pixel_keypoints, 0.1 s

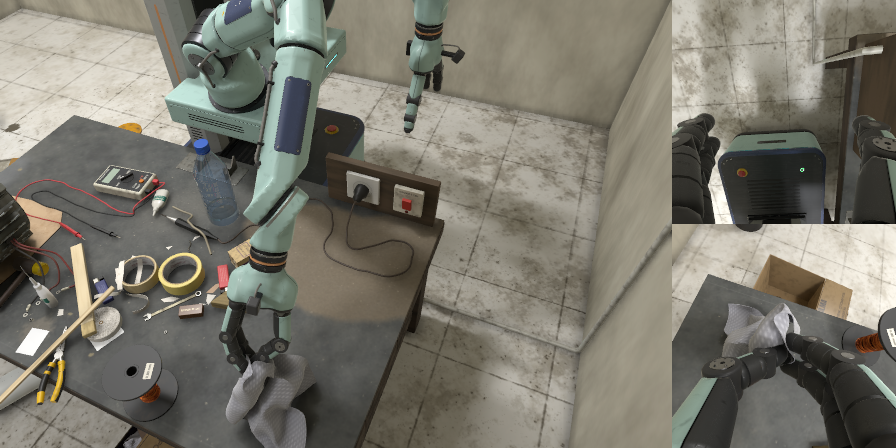R -144 230 833, -19 93 32, -97 -22 6, 0, tips 0 -7 177, 15 8 179, -15 6 178. L 209 -298 1190, 4 66 75, -41 70 -59, 152, tips 0 92 177, 15 -91 178, -15 -91 178. Camera 1305, -4 -66 -75

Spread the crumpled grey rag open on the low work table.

R422602462418699464407694464t500531481i500474486m500477488 L588251500
